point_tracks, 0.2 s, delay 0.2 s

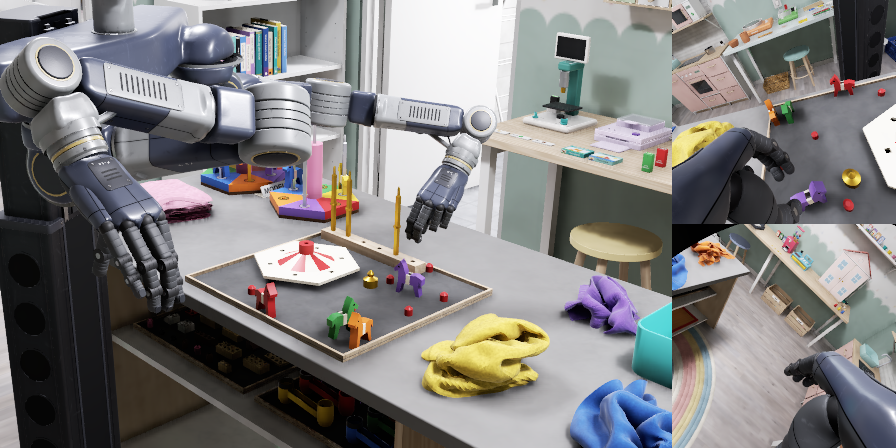R -216 60 1053, -1 94 35, 79 22 -57, 96, tips 15 -12 123, 21 106 124, 4 106 125, -13 107 122, -28 104 102. L 162 14 1904, -25 86 45, 44 -31 84, 27, tips 15 -26 124, 24 -68 125, 6 -68 125, -10 -40 66, -22 -39 59. Base. Camera 816, 2 -94 -35
0: (127.4, 172.7, 1.011)
1: (99.4, 265.7, 1.086)
2: (171.7, 293.3, 1.019)
3: (0.015, -0.012, 0.123)
4: (0.021, 0.106, 0.124)
5: (0.004, 0.106, 0.125)
6: (-0.013, 0.107, 0.122)
7: (-0.028, 0.104, 0.102)
10: (436.6, 176.1, 1.850)
11: (422.4, 226.5, 1.923)
12: (413.7, 234.2, 1.884)
13: (0.015, -0.026, 0.124)
14: (0.024, -0.068, 0.125)
15: (0.006, -0.068, 0.125)
16: (-0.010, -0.040, 0.066)
17: (-0.022, -0.039, 0.059)
base: (0.000, 0.000, 0.000)

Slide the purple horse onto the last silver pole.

0: (127.5, 172.5, 1.011)
1: (99.5, 265.5, 1.086)
2: (171.8, 293.1, 1.019)
10: (434.5, 196.7, 1.850)
11: (422.0, 245.9, 1.925)
12: (411.5, 253.6, 1.887)
14: (0.024, -0.067, 0.125)
16: (-0.010, -0.040, 0.065)
17: (-0.021, -0.040, 0.059)
